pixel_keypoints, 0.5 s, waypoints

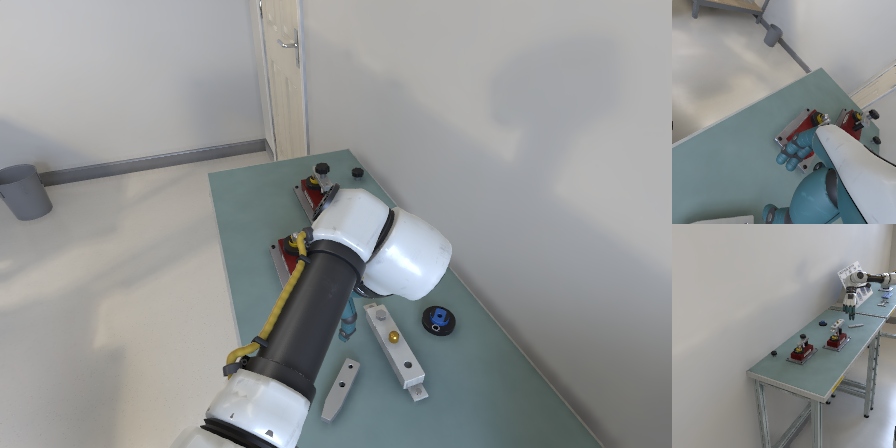R -8 139 555, -1 79 61, -60 -49 63, 47, tips 15 16 124, 23 78 126, 7 78 125, -10 41 66, -21 39 60. Base. Camera 548, 0 -79 -62

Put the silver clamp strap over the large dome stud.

R508625450529725471484691445t500500500i500500500m500500500r500500500l500500500 B500500500
